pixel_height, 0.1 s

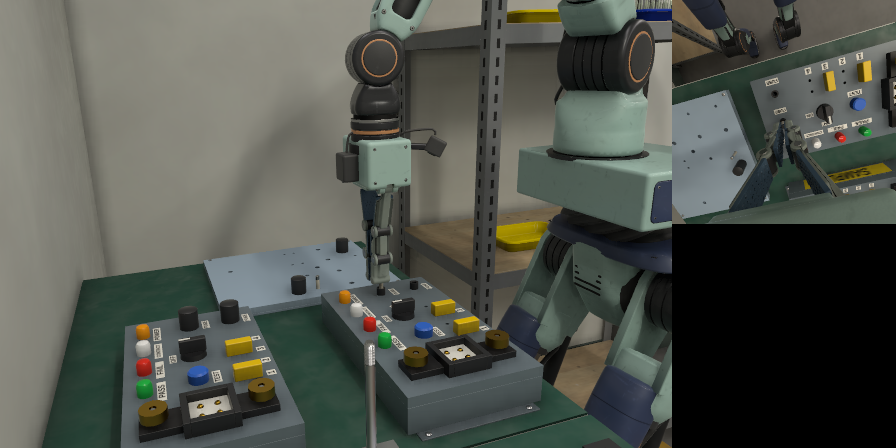R 49 277 732, 0 100 0, 33 0 -94, 5. Base. Camera 348, -1 28 96, 100 3 0

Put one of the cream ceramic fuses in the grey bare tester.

R376272064500500500495 B500500500
